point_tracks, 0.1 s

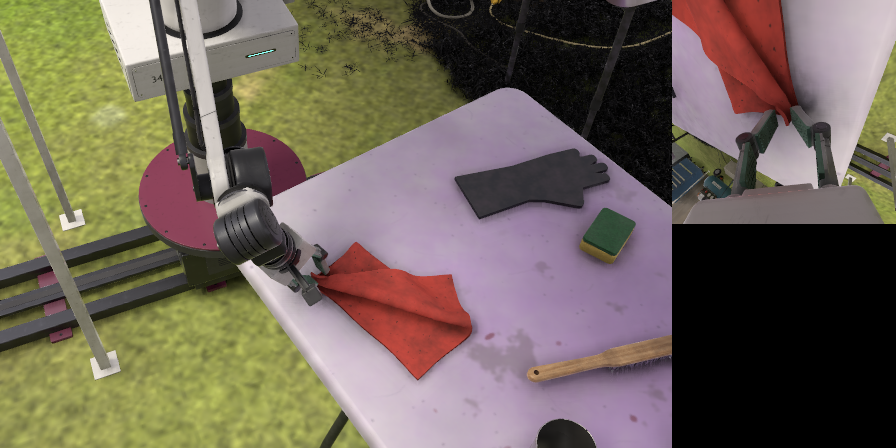R -35 86 1262, 36 30 88, -64 77 0, 20. Base. Camera 1788, 1 -64 -77
0: (285.2, 254.7, 1.156)
1: (321.9, 264.1, 1.262)
2: (307.1, 282.0, 1.262)
base: (0.000, 0.000, 0.000)

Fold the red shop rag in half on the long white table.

0: (286.9, 249.7, 1.139)
1: (322.3, 260.2, 1.246)
2: (307.6, 278.5, 1.245)
